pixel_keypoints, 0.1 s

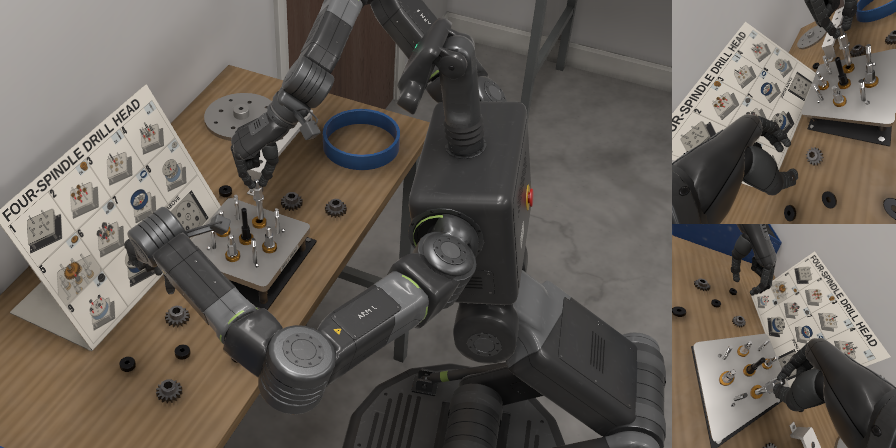R -147 -79 1863, 0 73 69, -97 16 -17, 0, tips 15 36 124, 16 55 125, 7 45 63, -10 43 56, -22 42 51. L -291 91 1729, 1 73 69, 37 64 -68, 34, tips 15 -22 124, 24 -71 125, 6 -71 125, -10 -40 66, -21 -39 60. Camera 1391, 0 -73 -68

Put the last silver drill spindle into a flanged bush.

R417358501426433501413435500t502511496i502490497m500499501r500499500l501499501 L322502500335594499327560501t500500500i500500500m500500500r500500500l500500500
